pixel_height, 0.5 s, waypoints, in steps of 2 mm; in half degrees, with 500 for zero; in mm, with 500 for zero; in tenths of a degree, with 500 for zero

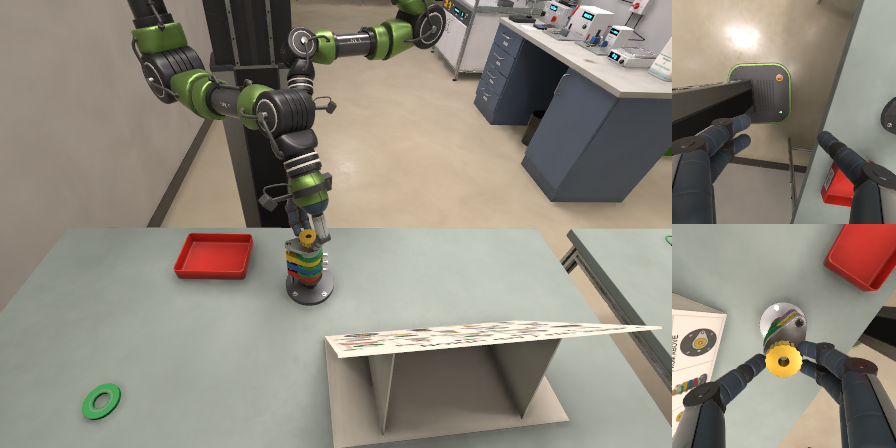R -36 463 435, -1 100 0, -56 -1 83, 33, tips 0 -27 145, 12 23 147, -12 23 147. L -69 460 742, 0 100 0, 12 0 -99, 72, tips 0 45 146, 12 -44 147, -12 -44 147. Base. Camera 1482, 3 70 71, 100 -4 0

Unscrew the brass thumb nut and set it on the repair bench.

R308234510499598499507t500497500i500503500m500503500 L303149511500500500501i500500500m500500500 B500500500
